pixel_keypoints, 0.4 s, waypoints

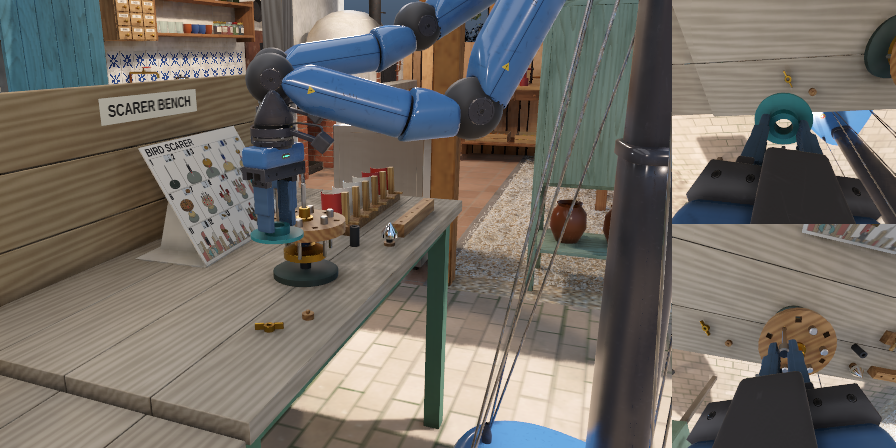R -120 -87 1234, 1 96 27, -1 -27 96, 15. L -95 -5 977, 2 96 28, 60 -23 77, 40. Base. Camera 464, -2 -96 -27

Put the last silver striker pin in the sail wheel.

R438350501439441504441437498 L437388501451494497430505506 B500500500
